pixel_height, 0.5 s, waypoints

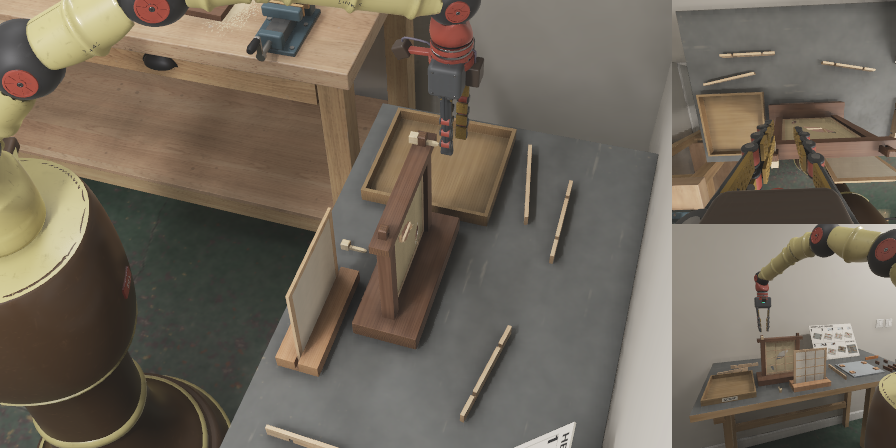R 97 1043 1042, 0 100 0, -34 0 -94, 30. Camera 1355, -7 77 64, 100 9 0

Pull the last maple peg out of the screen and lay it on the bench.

R447151273500500500500
